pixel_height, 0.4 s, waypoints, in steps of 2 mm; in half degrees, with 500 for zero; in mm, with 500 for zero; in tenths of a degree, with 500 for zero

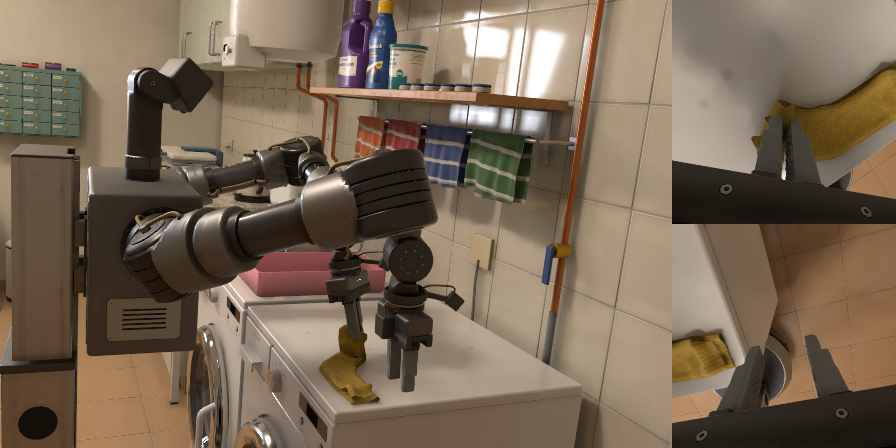R 144 437 1025, 5 100 2, 37 0 -93, 40. L 81 459 1290, 25 96 -15, -43 -4 -90, 5. Base. Camera 1375, 2 18 98, 100 -8 0

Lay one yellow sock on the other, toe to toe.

R400377469 L349335460497478510501 B500500500
